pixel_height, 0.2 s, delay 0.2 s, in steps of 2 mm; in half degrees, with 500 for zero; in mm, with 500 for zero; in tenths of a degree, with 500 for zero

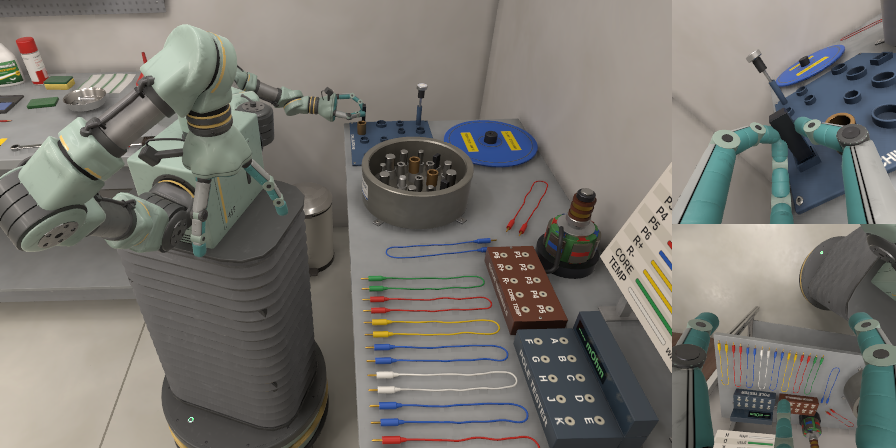R -177 474 621, 0 100 0, 34 0 94, 142, tips 0 -82 147, 71 41 147, -71 41 147. L 70 794 1607, 99 10 -10, -10 -1 -99, 14, tips 0 21 145, 7 -10 142, -7 -10 142. Base. Camera 1707, -2 63 78, 100 2 0

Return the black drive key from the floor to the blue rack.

R227213617i500500500 L361112453500500500486t500488495i497507497m504507497 B500500500
